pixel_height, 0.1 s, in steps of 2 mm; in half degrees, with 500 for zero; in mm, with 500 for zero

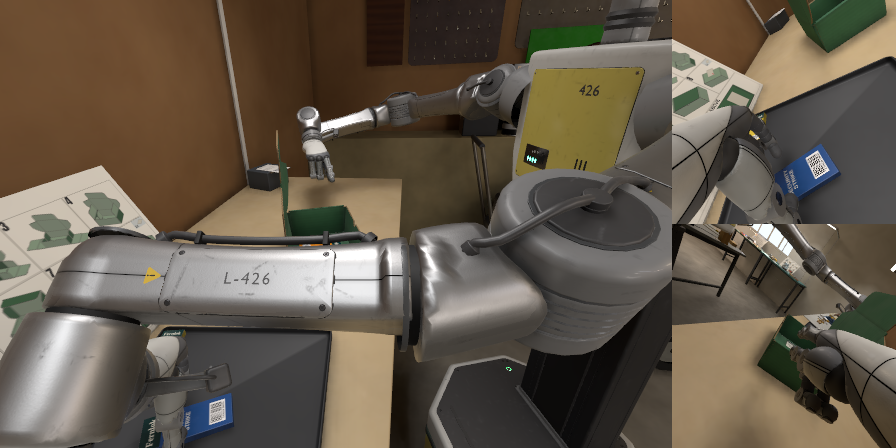R -51 321 948, 5 97 -24, 17 -24 -96, 0, tips 30 105 101, 29 155 105, 5 37 83, -10 34 77. L -207 378 265, -1 100 4, 33 4 -94, 30, tips 15 -19 122, 16 -83 124, 7 -47 80, -11 -44 71. Camera 1263, -2 43 90, 100 4 0

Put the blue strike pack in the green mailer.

R323186471500500500501t500500500i500500500m500500501r500500500 L183412441500500500501t500500500i500500499m500500500r500500500
